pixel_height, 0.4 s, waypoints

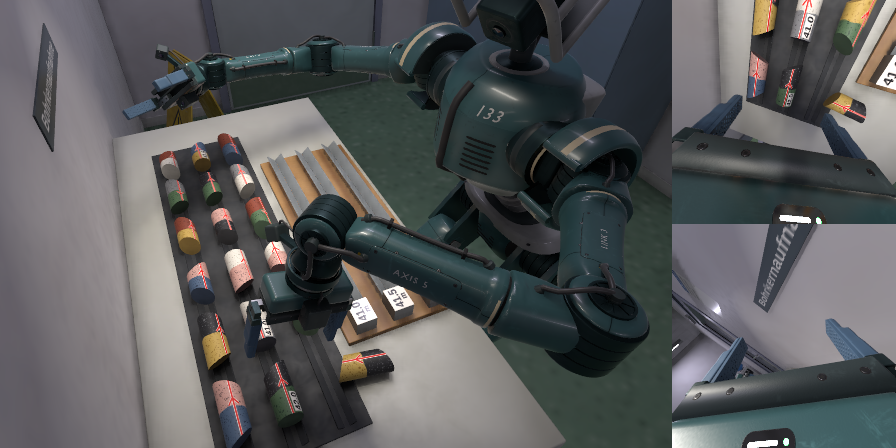R -375 446 808, -41 -17 -89, -75 63 22, 110. L -67 569 352, -25 96 -10, 89 27 38, 110. Base. Camera 732, -1 70 72, 100 1 0

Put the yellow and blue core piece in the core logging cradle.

R162137214568466554500 L291338163 B500500500
